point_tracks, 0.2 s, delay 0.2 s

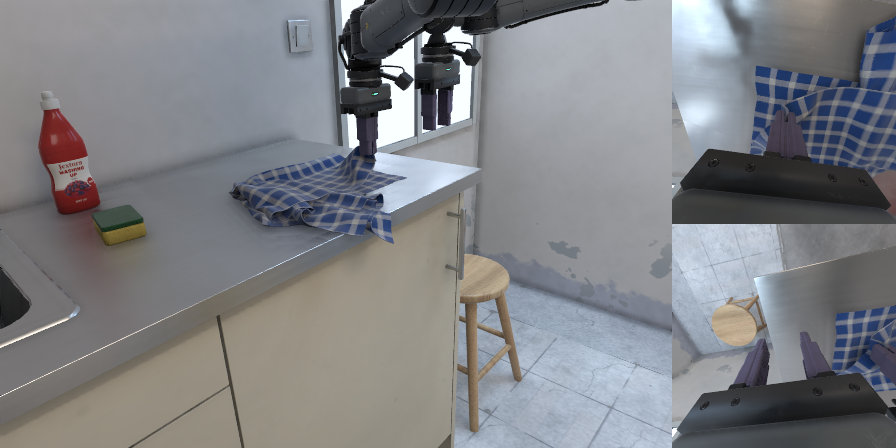R 215 -218 1007, 7 92 38, -71 31 -64, 44. L 65 -155 962, 6 93 37, -76 29 -59, 2. Base. Camera 1203, -7 -92 -38
0: (436.8, 61.7, 0.961)
1: (444.3, 118.3, 1.028)
2: (427.0, 123.6, 0.987)
10: (364.7, 85.8, 0.917)
11: (363.0, 147.9, 0.955)
12: (371.0, 145.7, 0.968)
base: (0.000, 0.000, 0.000)

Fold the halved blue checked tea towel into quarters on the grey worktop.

0: (417.8, 70.8, 0.934)
1: (427.2, 128.4, 1.000)
2: (408.0, 134.3, 0.960)
10: (344.1, 78.2, 0.907)
11: (342.8, 140.9, 0.948)
12: (352.1, 139.4, 0.955)
